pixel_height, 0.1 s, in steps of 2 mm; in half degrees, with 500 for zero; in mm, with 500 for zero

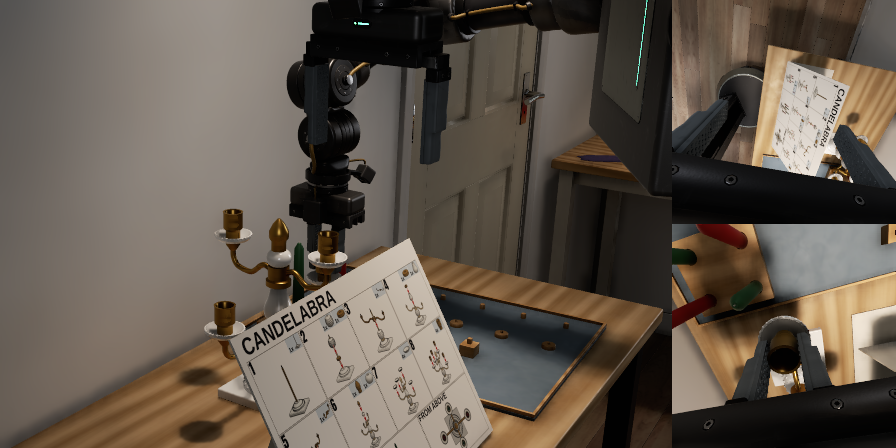R -1 531 1447, 0 100 0, 85 0 -53, 28. L 39 199 872, 0 100 0, -83 1 55, 110. Camera 1507, 1 31 95, 100 -3 0

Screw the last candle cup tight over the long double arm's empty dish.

R323262488500553500490 L371139654
